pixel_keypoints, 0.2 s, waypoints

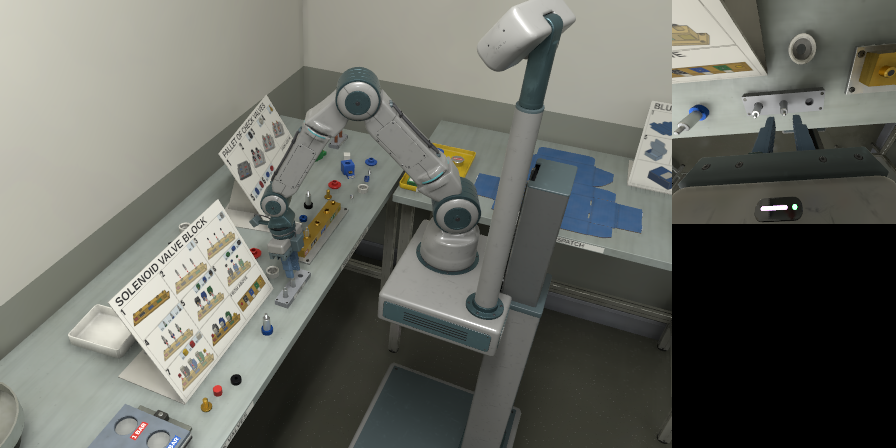R -118 125 1618, 15 83 54, 40 -55 74, 25. Base. Camera 1148, 1 -80 -60

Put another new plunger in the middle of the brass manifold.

R449526513452585512460570512
